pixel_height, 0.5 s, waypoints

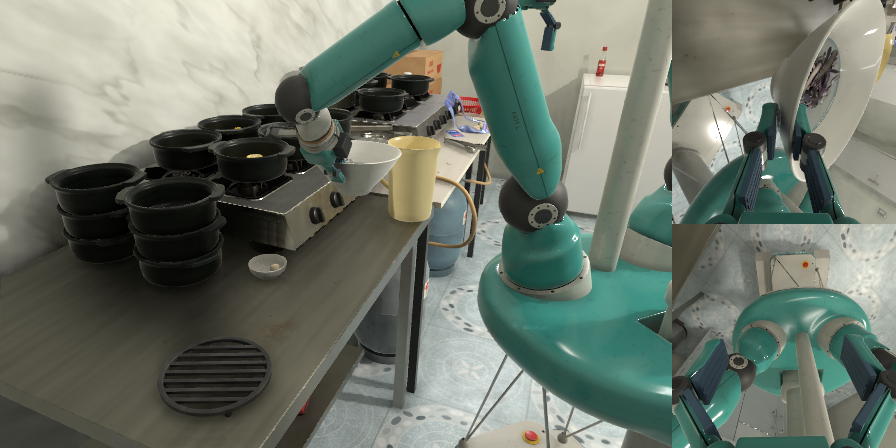R 380 102 1046, 0 100 0, 94 0 35, 96. L 5 305 905, 26 71 66, 31 -71 63, 12. Camera 566, 0 42 91, 100 0 0

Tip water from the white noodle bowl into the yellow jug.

R525051463500500500500 L356149288502500499488
